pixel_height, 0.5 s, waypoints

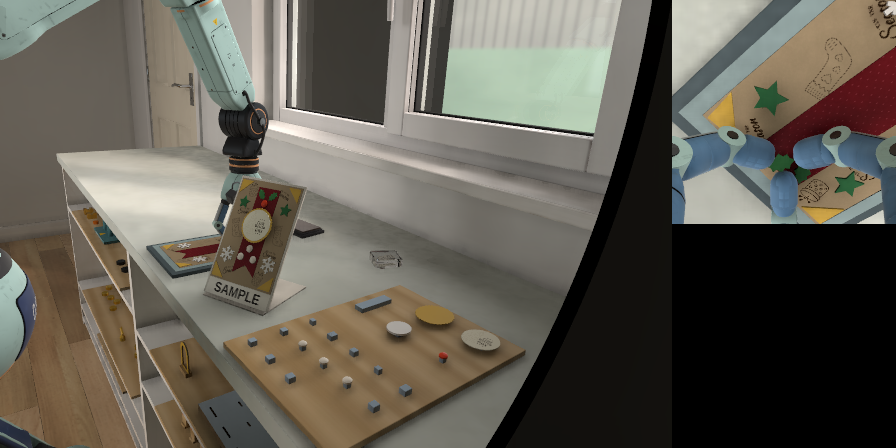R -178 357 952, 0 100 -5, -83 3 55, 16, tips 0 -15 133, 14 8 133, -14 8 132. Base. Camera 373, 1 31 95, 100 -4 0

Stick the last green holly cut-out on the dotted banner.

R243241016490510499489t500505500i495497499m504498500 B500500500
